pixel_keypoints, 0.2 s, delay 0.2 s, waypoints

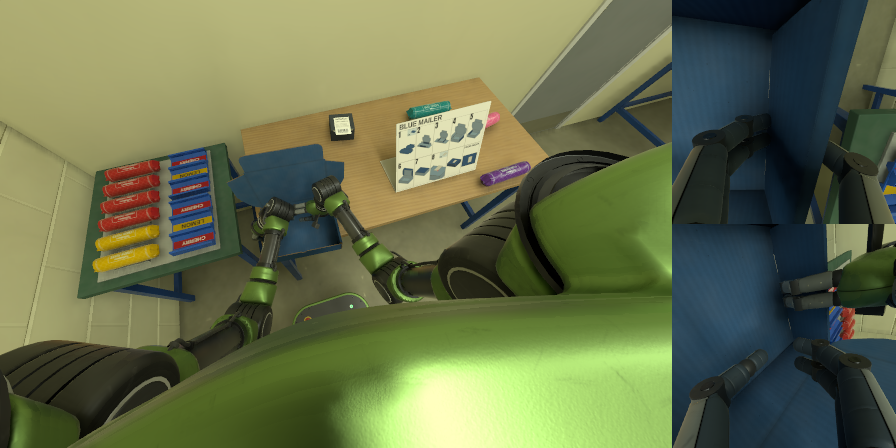R -154 -28 895, -76 27 59, -65 -31 -70, 28, tips 0 -27 147, 12 18 146, -12 18 146. L -271 61 921, -8 41 91, -97 16 -17, 26, tips 0 22 144, 12 -21 146, -12 -21 146. Base. Camera 892, 0 -41 -91

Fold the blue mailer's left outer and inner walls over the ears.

R486459487462476462457471466t500506499i500500500m500500500 L427504502429523503436521500t500486495i500511497m500513496 B500500500
